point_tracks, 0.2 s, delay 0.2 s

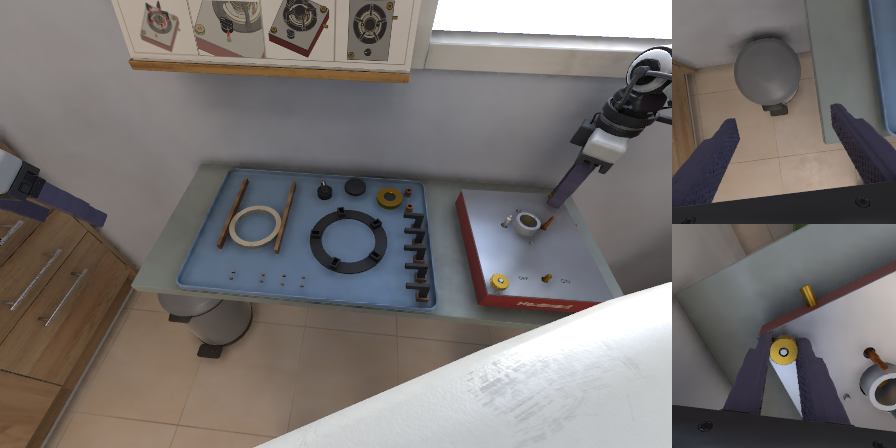R 467 -58 623, 0 62 78, -64 61 -48, 25. L -447 -14 494, 3 35 94, 99 8 -6, 93. Base. Head -20 52. Camera 524, 0 -62 -79
0: (596.6, 148.5, 0.529)
1: (560.3, 189.3, 0.634)
2: (554.4, 201.5, 0.612)
10: (-15.9, 180.0, 0.381)
11: (98.6, 217.4, 0.490)
12: (34.5, 212.1, 0.498)
base: (0.000, 0.000, 0.000)
head: (-0.350, 0.906)

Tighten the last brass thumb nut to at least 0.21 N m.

0: (596.1, 148.3, 0.530)
1: (562.7, 191.4, 0.630)
2: (550.5, 198.2, 0.618)
10: (-15.8, 180.0, 0.382)
11: (98.6, 217.4, 0.491)
12: (34.6, 212.1, 0.498)
head: (-0.349, 0.904)
